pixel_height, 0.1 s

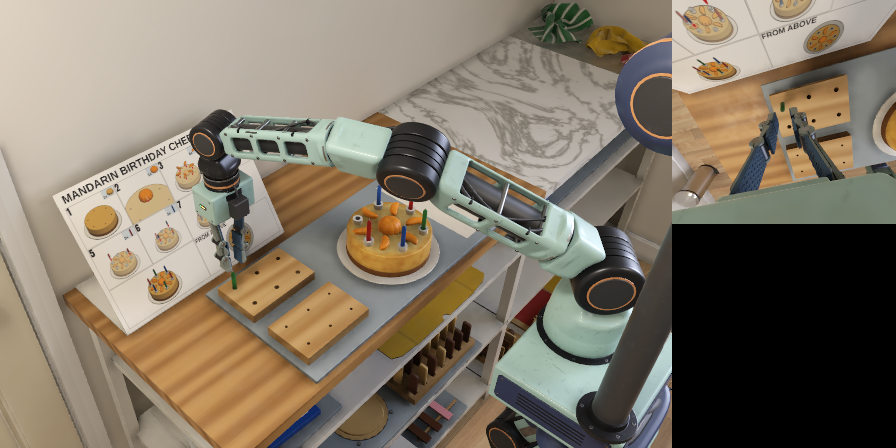R -192 896 954, 1 100 0, 68 -1 73, 23. Base. Camera 1016, 1 65 76, 100 -1 0

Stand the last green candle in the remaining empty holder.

R232265095500500501500 B500500500
